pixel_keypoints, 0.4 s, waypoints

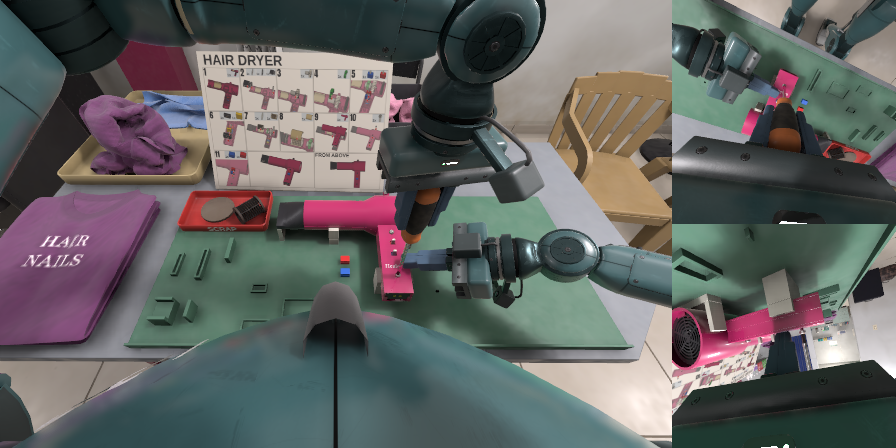R 124 63 481, -86 9 51, -27 76 -60, 0. L 103 -9 361, 0 62 78, -99 13 -10, 29. Base. Head 0 52. Camera 509, 0 -62 -78

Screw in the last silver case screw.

R651551504572548505571563505 L610368504575482521589495484
